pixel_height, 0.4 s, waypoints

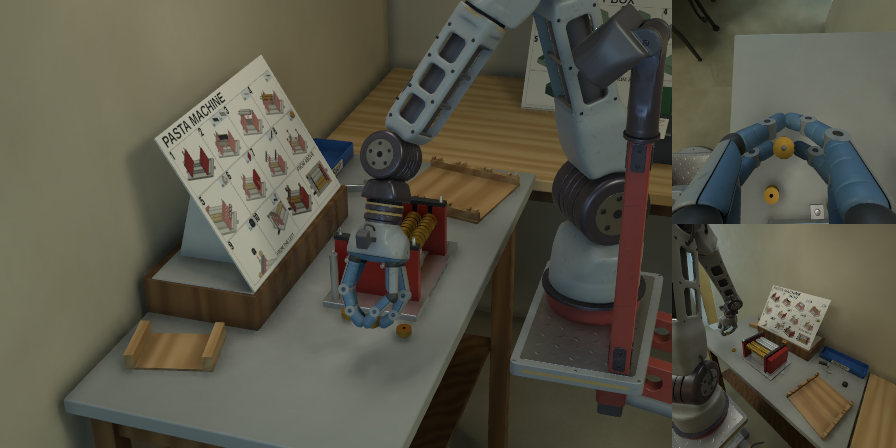R 10 884 1374, -18 88 -44, -93 -1 36, 0, tips 18 -3 146, 18 7 146, -18 17 146, -18 -18 146. Base. Camera 976, -2 46 89, 100 5 0

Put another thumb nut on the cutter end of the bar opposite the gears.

R398238166500500500501t500513493i500481490m500481493r500519493 B500500500
